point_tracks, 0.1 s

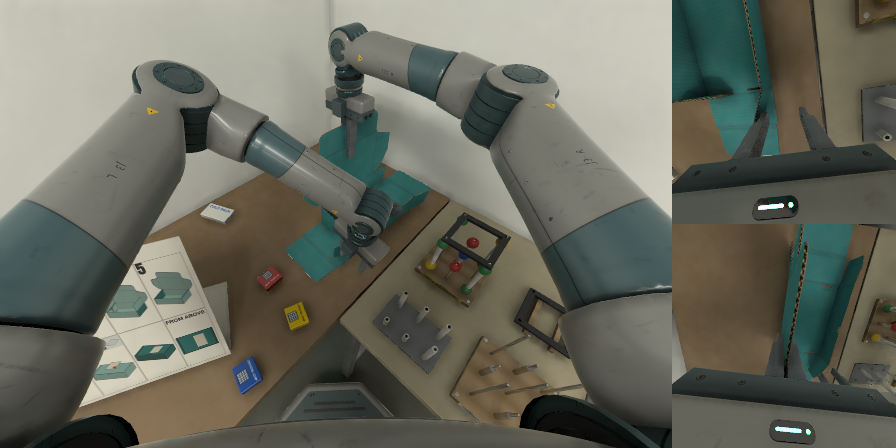R 38 -209 712, 4 66 75, 68 53 -50, 2. L 46 99 671, -6 47 88, 68 67 -31, 56. Base. Head -2 50. Camera 625, 0 -64 -77
0: (348.1, 110.4, 0.622)
1: (345.3, 150.2, 0.717)
2: (350.7, 153.2, 0.706)
10: (357.8, 241.5, 0.565)
11: (361.5, 269.0, 0.659)
12: (342.2, 249.2, 0.683)
base: (0.000, 0.000, 0.000)
head: (-0.036, 0.872)

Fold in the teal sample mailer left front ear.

0: (348.7, 113.2, 0.629)
1: (346.0, 152.7, 0.723)
2: (350.8, 155.3, 0.713)
10: (356.4, 235.1, 0.575)
11: (361.6, 265.9, 0.666)
12: (338.5, 242.6, 0.694)
